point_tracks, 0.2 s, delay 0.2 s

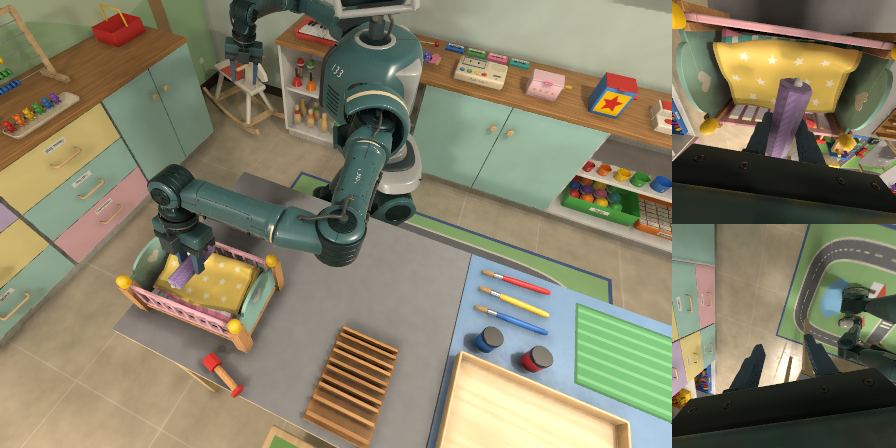R -304 -481 1136, -21 58 78, 97 4 23, 55. L -311 85 737, -13 72 68, 89 38 -24, 32. Base. Camera 846, 4 -59 -81
0: (243.1, 41.6, 1.042)
1: (231.3, 76.2, 1.127)
2: (254.7, 79.3, 1.145)
10: (180.6, 222.2, 0.656)
11: (200.2, 267.8, 0.731)
12: (180.9, 257.8, 0.743)
base: (0.000, 0.000, 0.000)

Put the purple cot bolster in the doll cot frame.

0: (243.2, 41.6, 1.042)
1: (231.4, 76.2, 1.127)
2: (254.8, 79.3, 1.145)
10: (166.2, 226.6, 0.712)
11: (186.2, 267.5, 0.789)
12: (169.1, 260.8, 0.797)
